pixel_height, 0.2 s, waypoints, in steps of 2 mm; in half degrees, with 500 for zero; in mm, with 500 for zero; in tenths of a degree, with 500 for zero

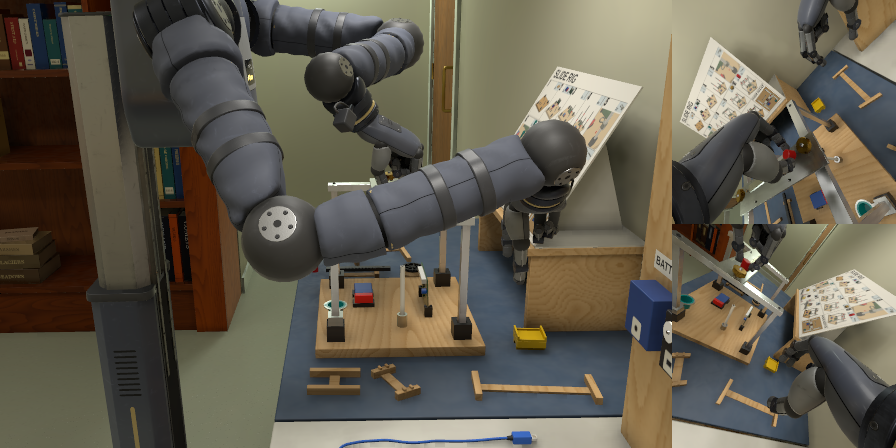R 242 329 845, 3 99 14, 15 -14 98, 56, tips 15 11 125, 24 82 126, 7 82 125, -10 40 66, -21 39 59. L 94 279 1024, 1 97 25, -100 1 -2, 4, tips 15 -33 125, 16 -60 125, 7 -44 66, -10 -42 58, -21 -40 53. Base. Camera 1362, -1 30 95, 100 2 0

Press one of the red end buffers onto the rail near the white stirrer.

R515259517500500500501t500501500i500500500m500500500r500500500l500500499 L397194541500500500497t500494498i501506498m500500500r500501500l500500500 B500500500
